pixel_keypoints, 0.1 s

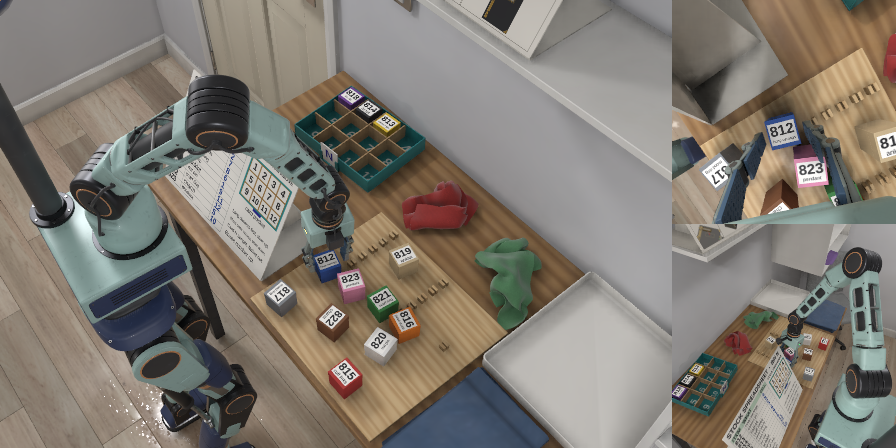R -18 74 1667, -1 50 87, 93 -32 19, 66. Base. Camera 2251, -4 -60 -80

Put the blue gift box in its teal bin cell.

R491509500478557501504541499
